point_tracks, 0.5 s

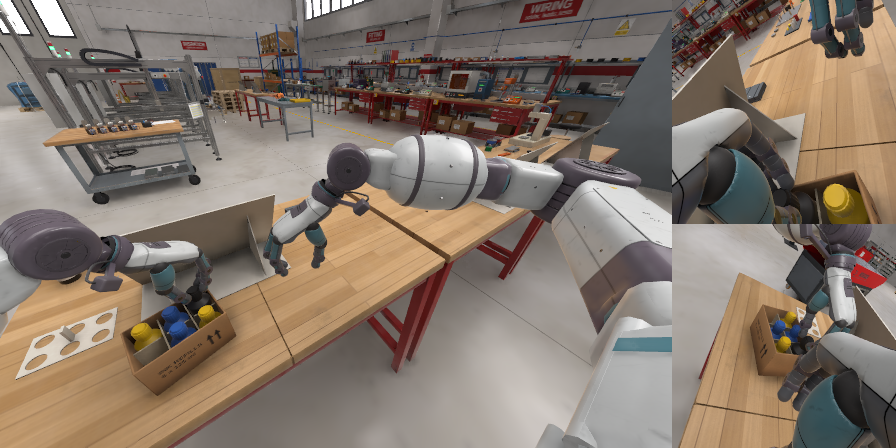R -86 95 526, 0 82 57, -97 13 -19, 54, tips 22 21 153, 30 95 154, 6 95 154. L -334 154 524, 0 82 57, -43 52 -74, 20, tips 22 -38 153, 30 -77 154, 6 -80 154. Base. Head -34 34. Camera 1411, 0 -82 -57
0: (293.1, 221.2, 0.458)
1: (314.1, 260.9, 0.533)
2: (282.6, 266.0, 0.519)
3: (0.022, 0.021, 0.153)
4: (0.030, 0.095, 0.154)
5: (0.006, 0.095, 0.154)
10: (170.5, 250.6, 0.455)
11: (184.0, 295.5, 0.509)
12: (199.4, 282.8, 0.538)
13: (0.022, -0.038, 0.153)
14: (0.030, -0.077, 0.154)
15: (0.006, -0.080, 0.154)
base: (0.000, 0.000, 0.000)
head: (-0.599, 0.602)

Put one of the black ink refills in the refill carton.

0: (293.2, 221.2, 0.458)
1: (314.2, 260.9, 0.533)
2: (282.6, 266.0, 0.519)
10: (173.9, 256.4, 0.464)
11: (189.7, 297.4, 0.523)
12: (199.2, 289.5, 0.542)
13: (0.024, -0.053, 0.149)
14: (0.029, -0.068, 0.151)
15: (0.006, -0.074, 0.151)
